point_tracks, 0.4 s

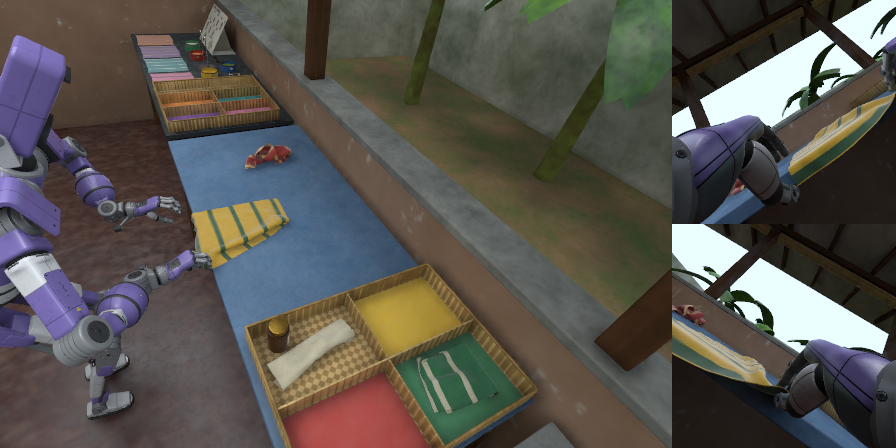R -460 137 1303, 56 20 80, 58 -79 -21, 0, tips 16 39 123, 21 54 125, 4 55 124, -13 50 121. L -643 -32 1466, 68 37 63, -67 66 34, 45, tips 15 -17 125, 21 -77 126, 4 -77 125, -13 -77 122. Base. Camera 1025, 11 -74 -66
0: (173.6, 257.7, 1.207)
1: (203.2, 264.0, 1.305)
2: (206.1, 259.6, 1.301)
3: (0.016, 0.039, 0.123)
4: (0.021, 0.054, 0.125)
5: (0.004, 0.055, 0.124)
6: (-0.013, 0.050, 0.121)
10: (142.5, 202.6, 1.390)
11: (168.8, 220.2, 1.477)
12: (177.3, 209.4, 1.455)
13: (0.015, -0.017, 0.125)
14: (0.021, -0.077, 0.126)
15: (0.004, -0.077, 0.125)
16: (-0.013, -0.077, 0.122)
base: (0.000, 0.000, 0.000)

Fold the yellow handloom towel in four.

0: (171.7, 252.6, 1.187)
1: (202.8, 258.0, 1.285)
2: (205.4, 253.5, 1.280)
3: (0.016, 0.051, 0.119)
4: (0.020, 0.044, 0.121)
5: (0.004, 0.052, 0.123)
6: (-0.013, 0.051, 0.121)
